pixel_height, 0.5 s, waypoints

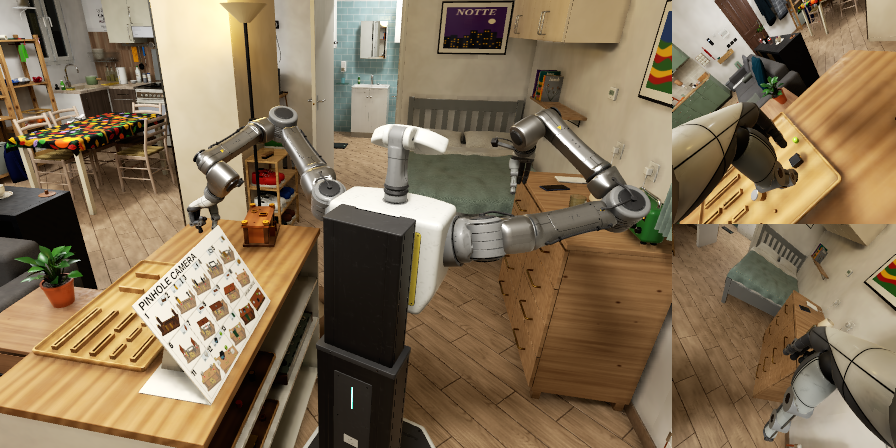R 610 481 1350, 0 100 0, 49 0 87, 104, tips 9 -10 133, 25 112 135, 7 113 135, -11 113 131. L -433 617 1267, 1 100 0, 93 -1 -37, 23, tips 14 -23 134, 16 -78 136, 7 -47 81, -11 -44 71. Base. Camera 808, 0 42 91, 100 0 0

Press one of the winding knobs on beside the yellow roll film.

R513184327500500500500 L178242191500429501501t500500500i500500500m500500500r500500500 B500500500
